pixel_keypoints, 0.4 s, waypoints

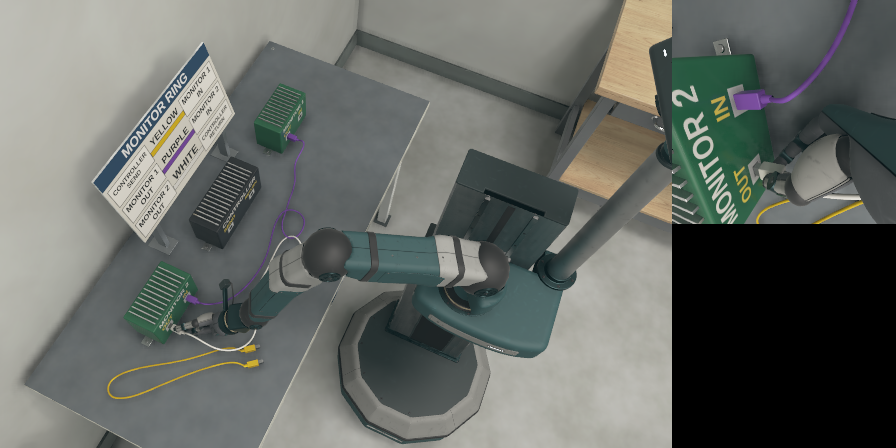R -395 269 1433, -98 20 -6, 0 29 96, 1, tips 17 35 124, 16 57 126, 6 44 67. Base. Camera 1454, 3 -46 -89

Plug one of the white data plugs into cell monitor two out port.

R386638499339651501341652496t503530486i506469483m500501497 B500500500
